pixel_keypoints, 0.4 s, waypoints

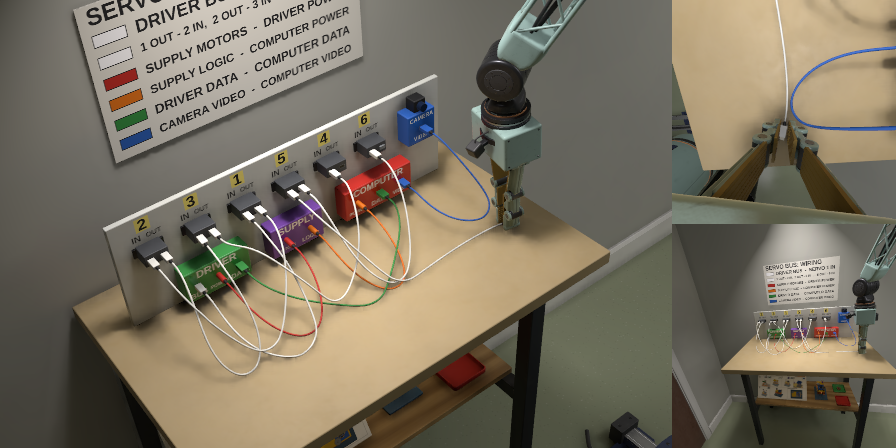R 342 -18 1830, 13 75 65, -40 -56 72, 13. Base. Camera 1198, -8 -77 -64

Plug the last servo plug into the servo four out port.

R672417495676495497663473501 B500500499
